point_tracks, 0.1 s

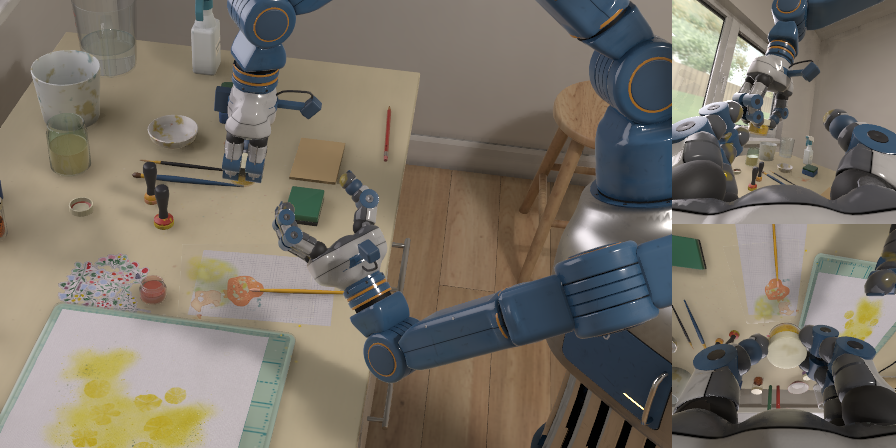R -120 -90 1521, -12 80 59, -7 58 -81, 26, tips 0 -25 116, 13 23 117, -17 25 117. L -22 -27 1473, -48 -88 7, 85 -44 29, 75, tips 0 50 116, 15 -48 117, -15 -48 117. Camera 1142, 5 -78 -63
0: (253.9, 79.6, 1.451)
1: (249.0, 147.8, 1.540)
2: (244.5, 166.1, 1.503)
3: (0.000, -0.025, 0.116)
4: (0.013, 0.023, 0.117)
5: (-0.017, 0.025, 0.117)
10: (362.1, 282.6, 1.464)
11: (349.2, 186.8, 1.487)
12: (287.3, 218.0, 1.460)
13: (0.000, 0.050, 0.116)
14: (0.015, -0.048, 0.117)
15: (-0.015, -0.048, 0.117)

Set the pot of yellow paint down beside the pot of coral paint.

0: (239.0, 90.5, 1.476)
1: (234.6, 160.6, 1.558)
2: (225.7, 171.3, 1.534)
3: (0.002, -0.011, 0.109)
4: (0.004, 0.014, 0.112)
5: (-0.005, 0.010, 0.108)
10: (357.8, 284.0, 1.462)
11: (347.9, 188.2, 1.489)
12: (285.8, 216.1, 1.454)
